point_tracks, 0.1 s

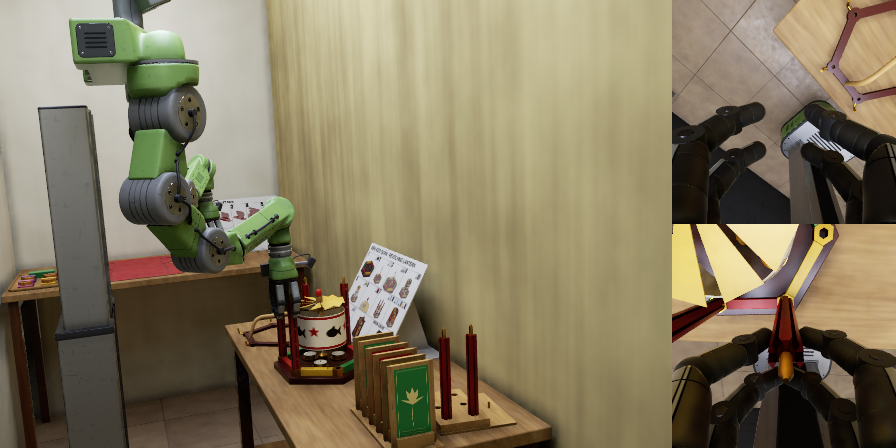R -129 227 1707, 7 99 15, 38 11 -92, 17, tips 18 -14 146, 18 18 145, -18 4 146, -18 -6 146. L -413 75 2152, 5 99 14, 89 2 -46, 30, tips 18 23 147, 18 -23 147, -18 -23 147, -18 23 147. Base. Camera 642, -6 -99 -14
0: (280.4, 266.0, 1.689)
1: (282.1, 310.4, 1.724)
2: (286.4, 313.8, 1.690)
3: (0.018, -0.014, 0.146)
4: (0.018, 0.018, 0.145)
5: (-0.018, 0.004, 0.146)
6: (-0.018, -0.006, 0.146)
10: (203.3, 209.4, 2.136)
11: (212.5, 246.8, 2.141)
12: (200.1, 246.3, 2.164)
13: (0.018, 0.023, 0.147)
14: (0.018, -0.023, 0.147)
15: (-0.018, -0.023, 0.147)
16: (-0.018, 0.023, 0.147)
base: (0.000, 0.000, 0.000)

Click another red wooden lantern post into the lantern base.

0: (280.9, 266.8, 1.690)
1: (282.8, 312.0, 1.717)
2: (285.6, 314.0, 1.697)
3: (0.018, -0.009, 0.144)
4: (0.022, 0.008, 0.143)
5: (-0.018, -0.007, 0.141)
6: (-0.018, 0.003, 0.142)
10: (203.6, 209.4, 2.136)
11: (212.8, 246.8, 2.141)
12: (200.3, 246.3, 2.164)
14: (0.018, -0.023, 0.146)
15: (-0.018, -0.023, 0.146)
16: (-0.018, 0.023, 0.146)
